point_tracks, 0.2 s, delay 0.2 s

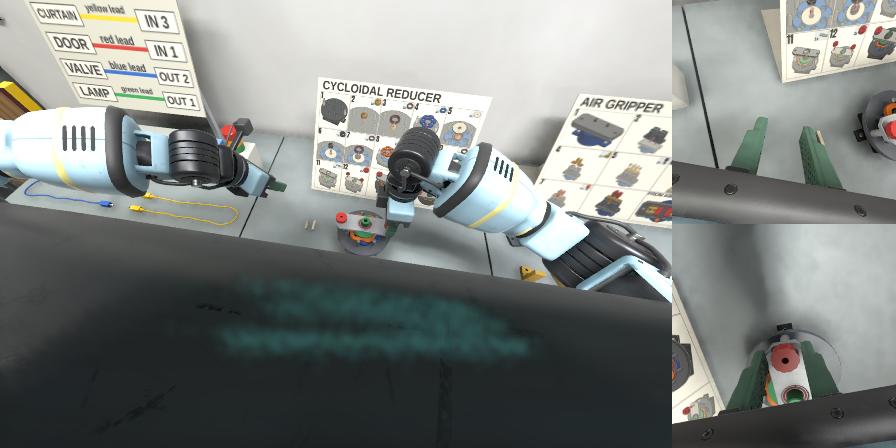R 130 -1 573, 0 54 84, -14 83 -53, 36. L -148 -100 580, 38 3 93, 78 53 -33, 35. Base. Camera 1429, 0 -54 -84
0: (400.9, 189.8, 0.472)
1: (389.7, 213.2, 0.588)
2: (389.1, 232.8, 0.559)
10: (235.8, 170.1, 0.469)
11: (281.7, 187.0, 0.570)
12: (265.7, 176.3, 0.589)
base: (0.000, 0.000, 0.000)

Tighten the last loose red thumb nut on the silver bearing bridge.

0: (415.4, 181.4, 0.436)
1: (400.3, 208.2, 0.552)
2: (400.4, 228.8, 0.522)
10: (235.8, 170.2, 0.469)
11: (281.7, 187.1, 0.570)
12: (265.7, 176.4, 0.589)
